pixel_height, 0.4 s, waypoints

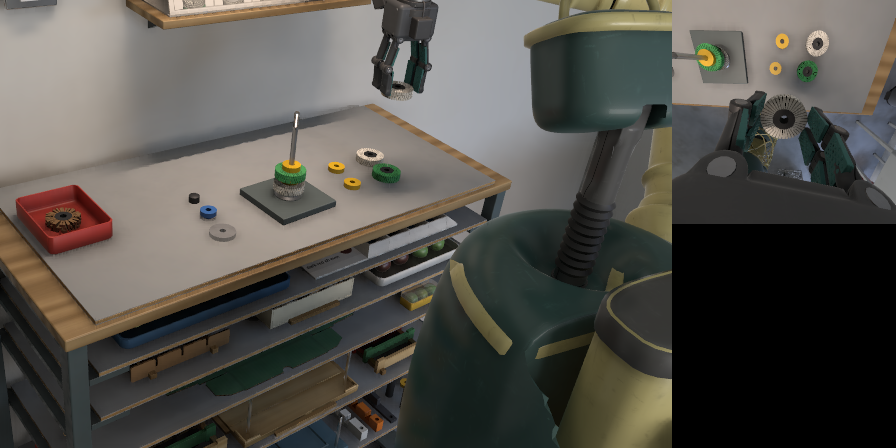R 179 509 1355, 0 100 0, 89 0 45, 55. Camera 756, 7 52 85, 99 -12 0

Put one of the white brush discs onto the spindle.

R312082246500500500494
